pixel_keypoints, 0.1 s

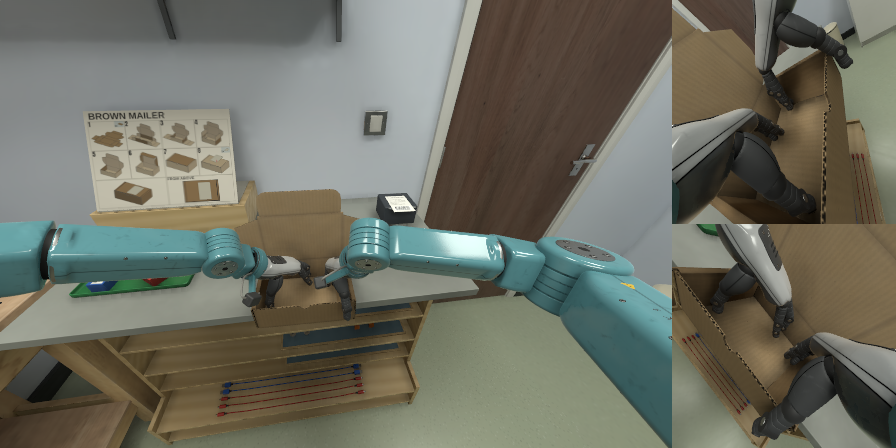R 5 172 524, 1 91 42, -34 -39 85, 96, tips 16 -8 123, 21 106 124, 4 106 125. L -114 172 558, 1 82 58, -70 42 -58, 96, tips 16 8 123, 21 -104 125, 4 -106 126. Base. Head -7 34. Camera 1351, 0 -83 -56

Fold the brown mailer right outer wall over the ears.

R500544509511636501494587505t500500500i500500500m499501500 L446553509434626507469588501t501499500i500498500m501506501 B500500500
